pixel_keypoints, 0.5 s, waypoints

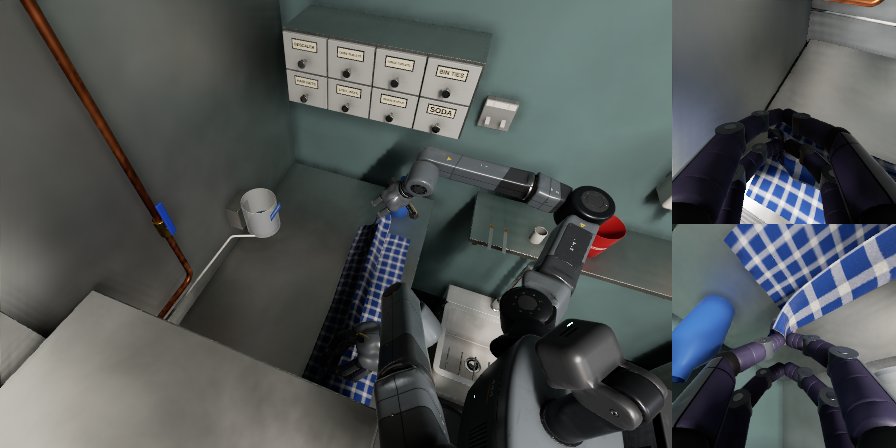R 160 -61 1218, -32 25 91, -78 48 -41, 0, tips 22 -8 177, 22 11 177, -22 7 178, -22 -7 178. L -11 352 871, -72 49 48, -6 -74 67, 0, tips 23 5 177, 22 -8 178, -22 -10 177, -22 9 177. Camera 1078, 1 -64 -77

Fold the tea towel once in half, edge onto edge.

R558427436542441442537445442t500513494i500479491m500479489r500522489 L526655417485673418485686417t500474485i500539476m500535480r500464479
